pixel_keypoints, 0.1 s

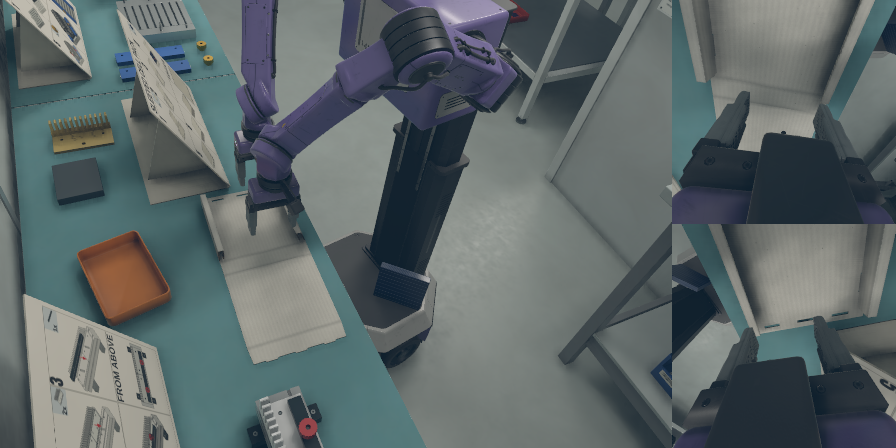R -179 -112 1250, -10 66 75, -93 21 -31, 69. L -137 -2 1166, -12 67 74, 92 -20 33, 79. Base. Camera 1820, 10 -65 -75

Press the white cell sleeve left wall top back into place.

R430374494448427494414439498 L437448501457501501414514501 B500500500
